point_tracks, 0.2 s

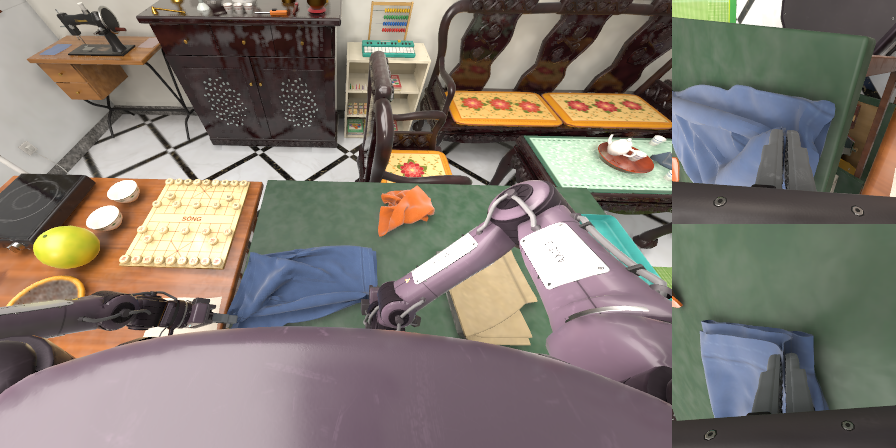R 117 224 711, 2 -6 100, -4 100 7, 3. L -308 282 661, 67 36 64, -74 37 56, 2. Base. Head 2 58. Camera 1520, 0 -53 -84
0: (378.3, 310.7, 0.591)
1: (372.0, 289.9, 0.710)
2: (371.7, 297.1, 0.712)
10: (185.9, 314.4, 0.583)
11: (228.9, 319.0, 0.667)
12: (232.5, 318.0, 0.654)
base: (0.000, 0.000, 0.000)
head: (0.037, 1.004)

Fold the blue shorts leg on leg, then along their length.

0: (378.4, 307.6, 0.590)
1: (372.1, 287.9, 0.709)
2: (371.8, 294.1, 0.710)
10: (185.7, 309.5, 0.582)
11: (229.1, 314.7, 0.665)
12: (232.4, 313.5, 0.654)
head: (0.038, 1.004)
